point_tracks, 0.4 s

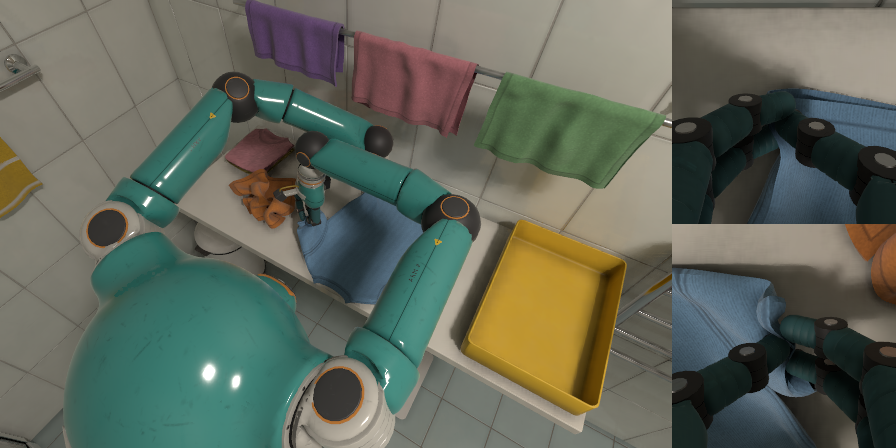R -68 -17 942, -10 55 83, -42 -78 46, 0, tips 0 -5 143, 12 6 145, -12 7 145. L 102 -111 1041, 7 27 96, 84 50 -20, 0, tips 0 4 144, 12 -2 145, -12 -8 147. Base. Camera 1667, -2 -61 -79
0: (309.7, 185.5, 0.842)
1: (309.0, 219.2, 0.937)
2: (305.9, 213.0, 0.947)
3: (0.000, -0.005, 0.143)
4: (0.012, 0.006, 0.145)
5: (-0.012, 0.007, 0.145)
10: (373.8, 164.3, 0.926)
11: (375.6, 184.3, 1.039)
12: (369.3, 180.8, 1.043)
13: (0.000, 0.004, 0.144)
14: (0.012, -0.002, 0.145)
15: (-0.012, -0.008, 0.147)
base: (0.000, 0.000, 0.000)

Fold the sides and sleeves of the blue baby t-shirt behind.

0: (312.2, 185.4, 0.837)
1: (310.0, 219.0, 0.933)
2: (306.8, 212.7, 0.942)
3: (0.000, 0.012, 0.133)
4: (0.012, -0.009, 0.138)
5: (-0.012, -0.008, 0.138)
10: (374.8, 164.0, 0.925)
11: (376.2, 184.2, 1.038)
12: (369.9, 180.6, 1.042)
13: (0.000, -0.003, 0.141)
14: (0.012, 0.002, 0.143)
15: (-0.012, 0.002, 0.143)
